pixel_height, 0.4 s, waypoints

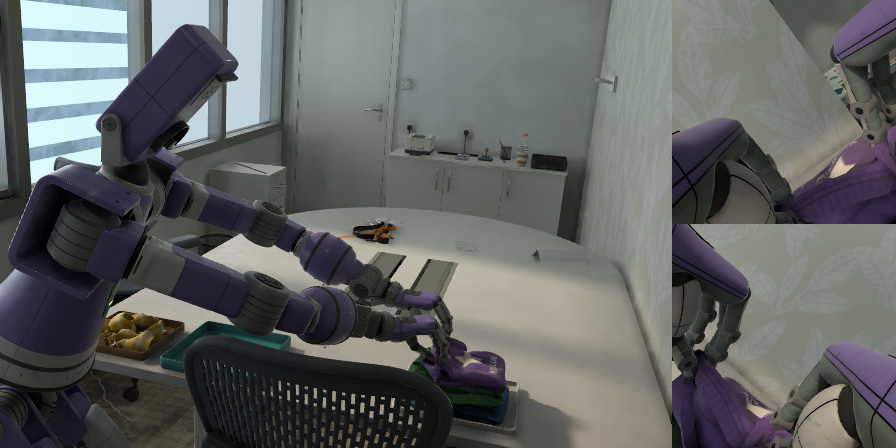R 262 651 1376, 59 81 9, 80 -59 13, 2, tips 17 36 125, 22 52 126, 4 54 126, -13 47 122. L 289 651 1480, 56 80 -20, -76 59 27, 2, tips 17 -38 124, 19 -55 125, 8 -54 127, -13 -48 122. Base. Camera 782, 1 26 97, 100 -6 0

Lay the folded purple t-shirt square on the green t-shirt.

R431362109499500506498t503533485i496477489m500489494r500500500 L437342110502502506498t502470486i500516492m497514493r500500499 B500500500
